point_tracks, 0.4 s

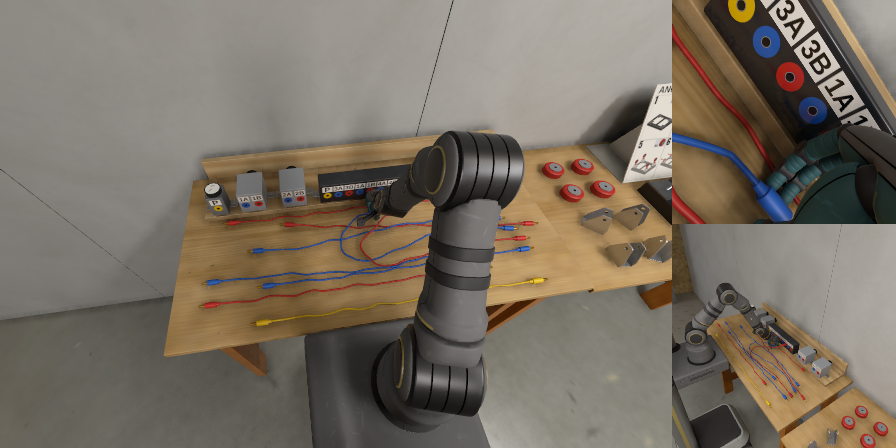R 113 -33 867, 10 53 84, -22 -81 54, 21, tips 12 23 104, 20 57 105, 6 57 105. Base. Head -9 55. Camera 1553, 0 -58 -82
0: (373.3, 186.2, 0.766)
1: (375.1, 217.5, 0.856)
2: (371.0, 206.5, 0.878)
3: (0.012, 0.023, 0.104)
4: (0.020, 0.057, 0.105)
5: (0.006, 0.057, 0.105)
base: (0.000, 0.000, 0.000)
head: (-0.151, 0.958)

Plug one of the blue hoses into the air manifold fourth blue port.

0: (373.1, 185.9, 0.768)
1: (374.6, 216.5, 0.859)
2: (371.1, 206.9, 0.879)
3: (0.012, 0.026, 0.105)
4: (0.020, 0.054, 0.106)
5: (0.006, 0.052, 0.105)
head: (-0.150, 0.958)
